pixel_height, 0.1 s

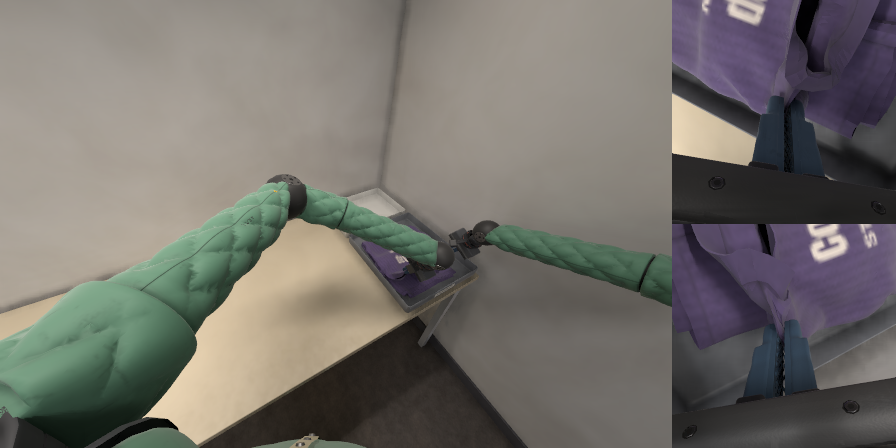R 477 722 650, -21 89 41, -42 -46 78, 4. L 277 723 549, -21 89 42, 41 46 -78, 3. Base. Camera 824, 0 66 75, 100 1 0

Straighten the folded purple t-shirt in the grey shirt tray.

R447248108500500500497 L405267108499500500498 B500500500
